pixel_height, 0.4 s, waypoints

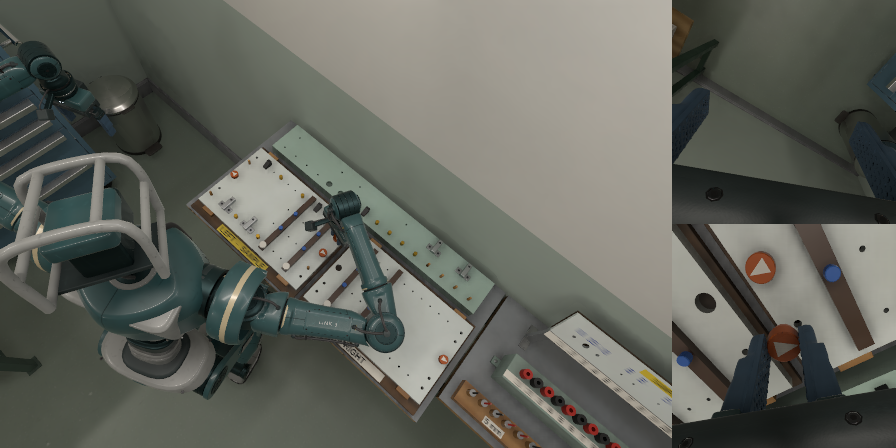R 92 995 391, 0 100 1, -50 0 86, 24. L -581 853 637, 0 100 0, -94 0 34, 110. Base. Camera 1047, 8 91 40, 100 -9 0

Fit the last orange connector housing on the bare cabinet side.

R338253050500469499476 L089122195 B500500500
